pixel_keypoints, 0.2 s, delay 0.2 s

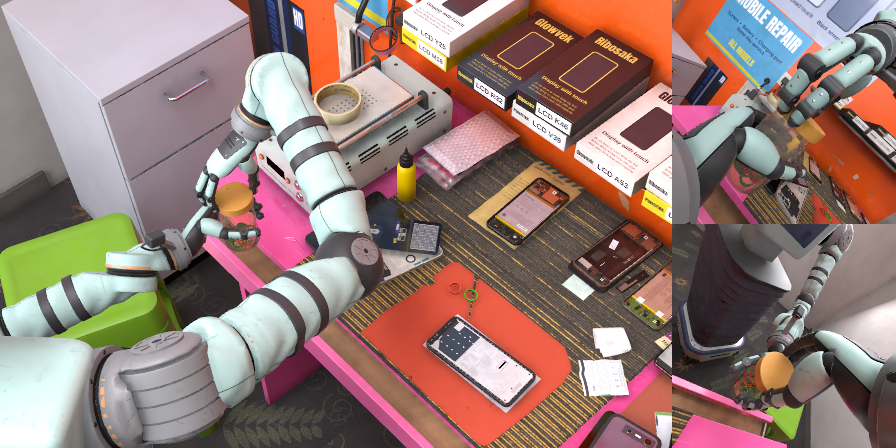R -153 -41 1436, 5 63 77, -88 39 -26, 49, tips 12 8 105, 18 70 105, 3 70 105. L -124 -10 1470, 99 0 -10, -7 75 -65, 29, tips 12 -11 106, 18 -56 104, 4 -50 105. Camera 1262, -6 -63 -77

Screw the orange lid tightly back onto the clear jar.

R387380505417460498381467510t504541487i499471493m501484496 L342488499418501502420476496t503472496i499518495m500509497
